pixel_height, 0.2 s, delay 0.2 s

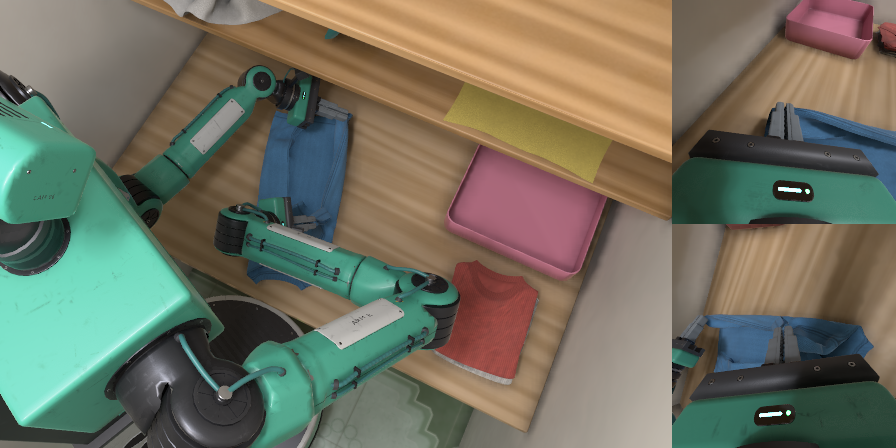R -85 1156 453, 58 73 36, 9 38 -92, 3. L -17 1185 730, 87 49 -8, -14 10 -98, 2. Base. Camera 1265, -2 93 36, 100 2 0

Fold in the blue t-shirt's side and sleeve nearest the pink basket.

R299225093503505494499 L337114077499501495499 B500500500
